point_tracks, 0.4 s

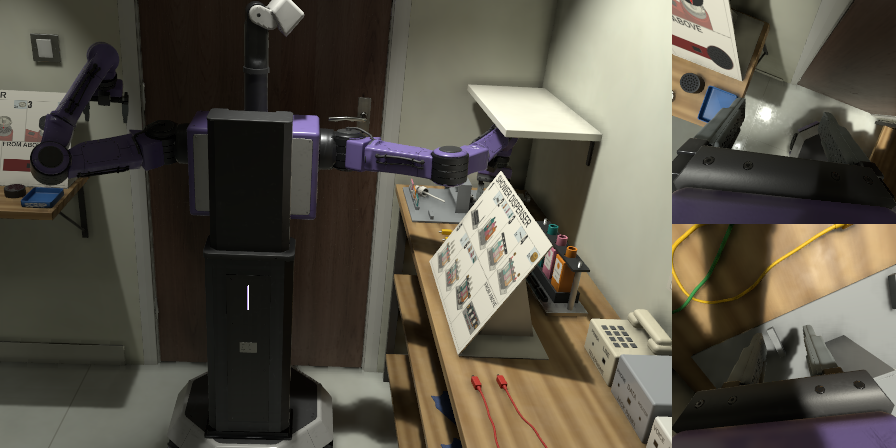R 453 -56 2054, -14 95 28, -97 -18 15, 48. L -668 -313 2005, -20 64 74, 97 2 25, 94. Base. Camera 828, 5 -91 -41
0: (494.9, 165.1, 2.021)
1: (498.3, 206.4, 2.049)
2: (475.3, 202.3, 2.059)
10: (103.4, 82.6, 1.916)
11: (125.9, 116.4, 2.019)
12: (84.7, 114.2, 1.991)
base: (0.000, 0.000, 0.000)

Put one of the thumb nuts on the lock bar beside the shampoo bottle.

0: (519.6, 158.1, 2.091)
1: (520.1, 198.1, 2.122)
2: (498.1, 192.9, 2.132)
10: (103.6, 82.6, 1.917)
11: (126.0, 116.4, 2.020)
12: (84.8, 114.3, 1.991)
